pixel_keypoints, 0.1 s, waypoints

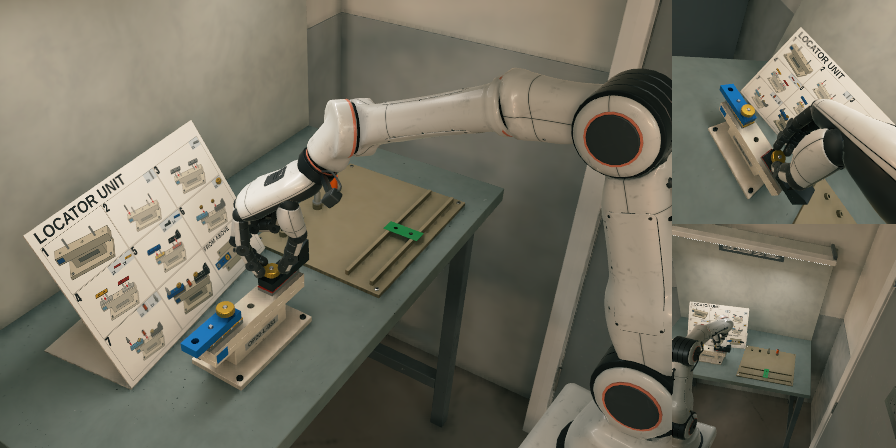R -113 68 1201, 0 81 58, -99 -7 10, 18, tips 20 43 176, 34 83 178, 9 83 177, -14 57 90, -30 56 81. Camera 882, 0 -81 -58

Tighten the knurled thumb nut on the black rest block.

R431475501440564500430559502t506534488i497480493m499482492r500501494l500502495
